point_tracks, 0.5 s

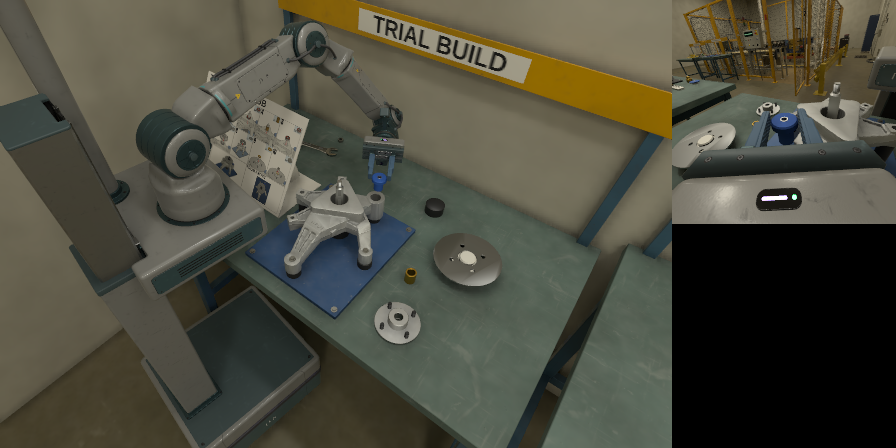R 115 -130 1080, -16 79 -59, -99 -12 10, 39. Base. Camera 882, 1 -68 -73
0: (383.1, 142.5, 1.150)
1: (390.1, 174.6, 1.076)
2: (367.7, 172.2, 1.083)
base: (0.000, 0.000, 0.000)

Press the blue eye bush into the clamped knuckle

0: (380.5, 155.9, 1.190)
1: (379.9, 187.0, 1.118)
2: (372.5, 186.2, 1.120)
